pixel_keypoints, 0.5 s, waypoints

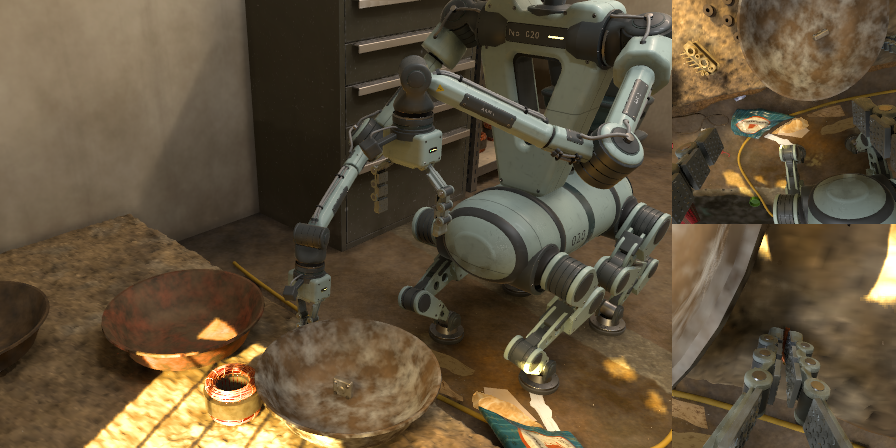R -65 257 1448, -5 95 31, -77 -24 59, 4. L 121 -3 1091, 1 91 42, -68 -30 67, 116. Camera 1025, -1 -91 -42

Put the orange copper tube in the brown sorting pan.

R461525488458604487453600485 L574394500
